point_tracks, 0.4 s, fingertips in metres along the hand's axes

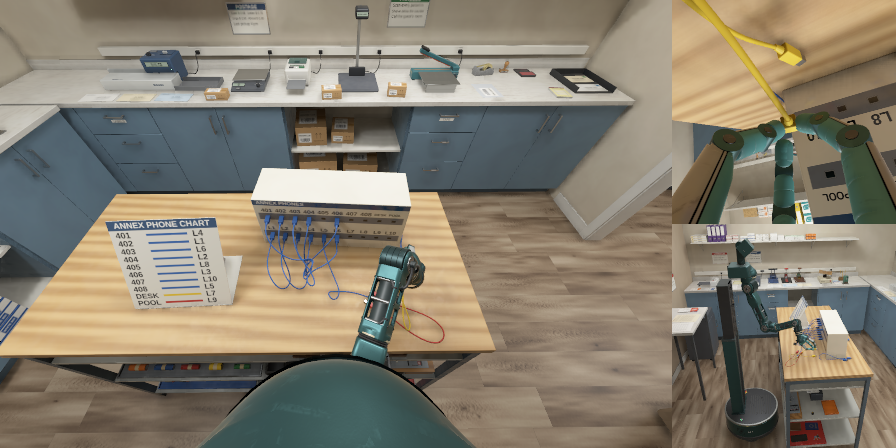R 209 110 833, 12 -14 98, -60 -80 -4, 13, tips 0 -8 153, 18 11 154, -14 8 152. Base. Head 0 50. Camera 807, 0 -64 -77
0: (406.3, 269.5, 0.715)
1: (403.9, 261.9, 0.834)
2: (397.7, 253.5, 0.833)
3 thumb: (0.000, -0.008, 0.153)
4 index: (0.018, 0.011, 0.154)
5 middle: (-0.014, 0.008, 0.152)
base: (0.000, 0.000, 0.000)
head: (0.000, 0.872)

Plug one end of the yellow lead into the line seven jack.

0: (386.5, 266.6, 0.717)
1: (382.9, 257.1, 0.837)
2: (378.8, 252.4, 0.835)
3 thumb: (0.000, 0.001, 0.148)
4 index: (0.002, 0.001, 0.147)
